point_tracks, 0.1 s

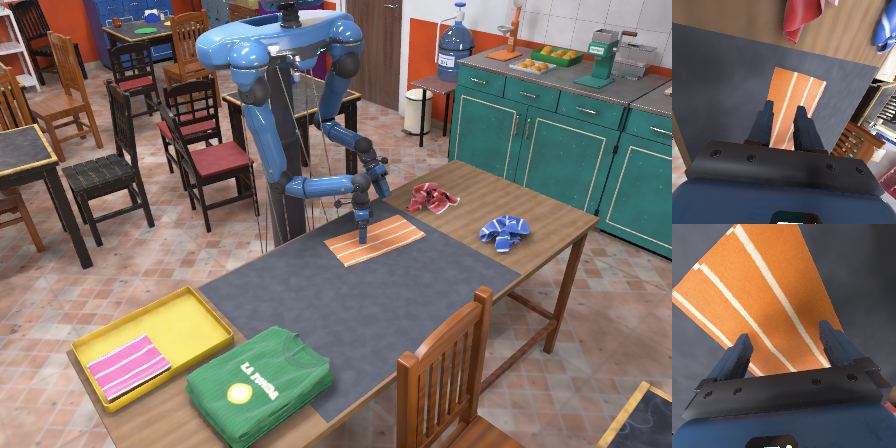R 97 36 1984, 3 83 56, -10 -55 83, 94. L 204 -120 2110, 41 91 7, 50 -16 -85, 30. Base. Camera 1981, -3 -83 -56
0: (359.8, 206.1, 1.918)
1: (362.0, 240.6, 1.937)
2: (357.9, 224.1, 2.032)
10: (372.4, 167.8, 2.102)
11: (387.6, 192.9, 2.089)
12: (380.5, 195.4, 2.132)
base: (0.000, 0.000, 0.000)

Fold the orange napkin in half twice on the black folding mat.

0: (361.5, 207.3, 1.911)
1: (366.0, 241.5, 1.932)
2: (357.8, 225.5, 2.024)
10: (372.4, 167.7, 2.101)
11: (387.6, 192.9, 2.089)
12: (380.5, 195.4, 2.132)
